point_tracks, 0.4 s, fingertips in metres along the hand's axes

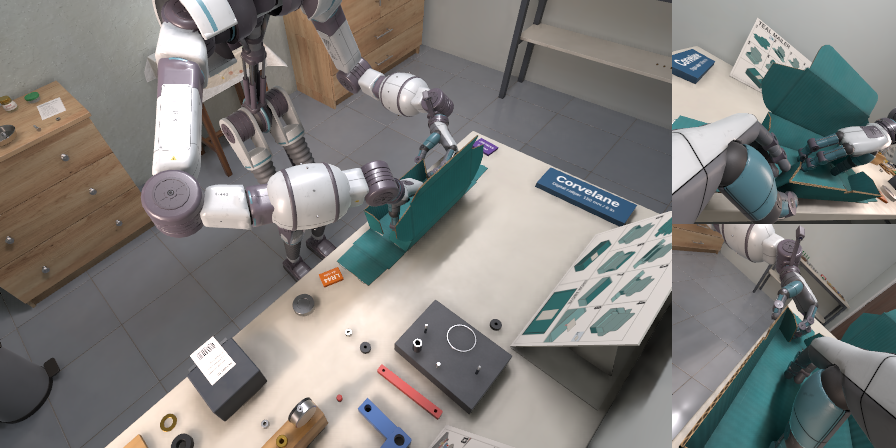R 210 -21 1141, 21 68 70, 70 -61 38, 107, tips 17 -5 153, 28 121 155, 6 123 155. L 276 -165 1227, -60 80 -5, -71 -50 50, 31, tips 22 -33 152, 30 -83 154, 6 -85 154. Base. Camera 907, -10 -63 -77
0: (404.5, 184.0, 1.058)
1: (394.1, 229.2, 1.117)
2: (422.0, 202.5, 1.165)
3 thumb: (0.017, -0.005, 0.153)
4 index: (0.028, 0.121, 0.155)
5 middle: (0.006, 0.123, 0.155)
10: (447.6, 138.5, 1.233)
11: (418.1, 165.8, 1.239)
12: (431.6, 172.9, 1.214)
13 thumb: (0.022, -0.033, 0.152)
14 index: (0.030, -0.083, 0.154)
15 middle: (0.006, -0.085, 0.154)
base: (0.000, 0.000, 0.000)

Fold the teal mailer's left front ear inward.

0: (404.2, 189.3, 1.072)
1: (393.1, 234.0, 1.130)
2: (421.2, 207.3, 1.181)
3 thumb: (0.022, -0.007, 0.153)
4 index: (0.030, 0.124, 0.155)
5 middle: (0.006, 0.124, 0.155)
10: (444.1, 140.1, 1.231)
11: (415.1, 167.6, 1.238)
12: (427.6, 174.3, 1.214)
13 thumb: (0.022, -0.034, 0.152)
14 index: (0.030, -0.081, 0.153)
15 middle: (0.006, -0.084, 0.154)
